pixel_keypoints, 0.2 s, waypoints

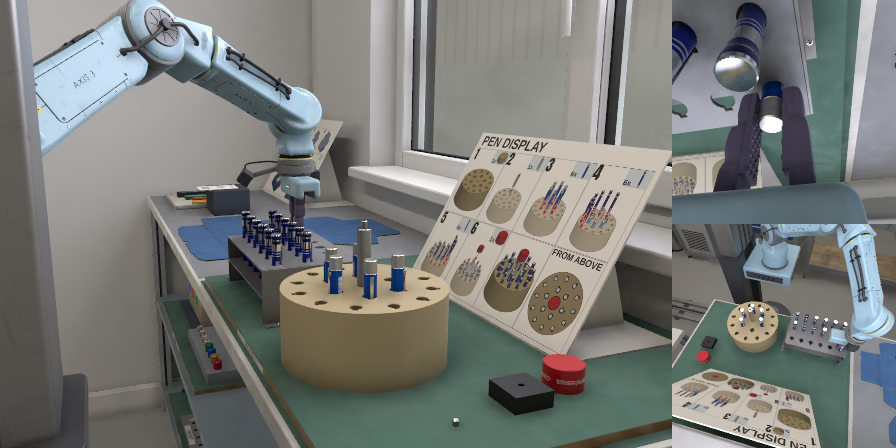R -74 -5 1182, 0 98 20, -37 -19 91, 15. Camera 350, 0 -98 -20

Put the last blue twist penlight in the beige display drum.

R458389498461487500457483496
